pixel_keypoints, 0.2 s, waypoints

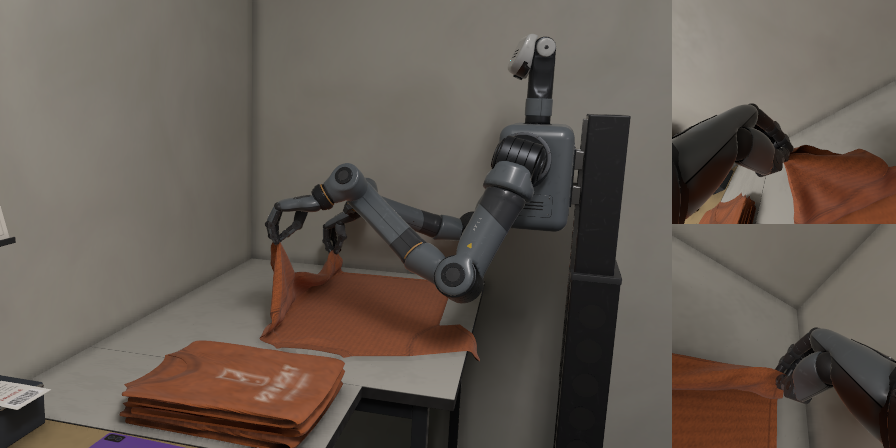R -3 84 2104, 0 98 19, -80 -11 59, 0, tips 17 43 121, 25 58 124, 6 61 125, -13 53 121. L -136 35 1620, -36 91 19, 93 36 1, 0, tips 16 -49 119, 24 -55 124, 6 -55 124, -13 -51 121. Base. Camera 550, 3 -98 -18

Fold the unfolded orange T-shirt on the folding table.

R495481502498537502493536502t503521490i499483493m500489495r500500500 L457451502444521502436517502t505485492i499514494m500507496r500499500 B492500501
